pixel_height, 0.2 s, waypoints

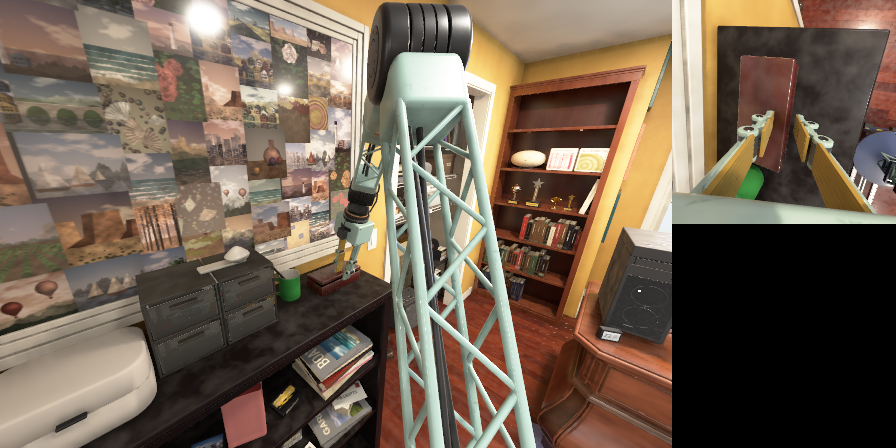R 27 464 865, -18 96 20, 63 27 -73, 38. Camera 545, 0 30 95, 100 0 0

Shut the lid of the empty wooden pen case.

R342271072499500500500
